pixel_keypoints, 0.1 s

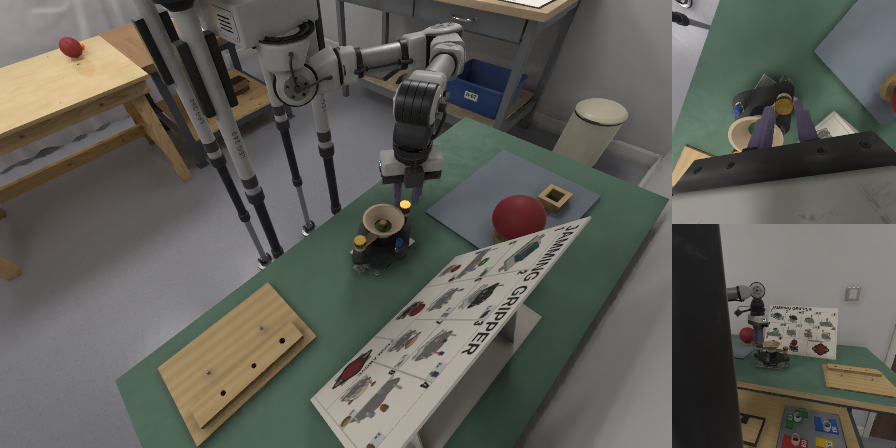R 150 -53 677, 9 63 77, 99 -10 -3, 28. Base. Camera 618, -9 -63 -77

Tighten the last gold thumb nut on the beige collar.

R575391493558466484579451504 B500500500
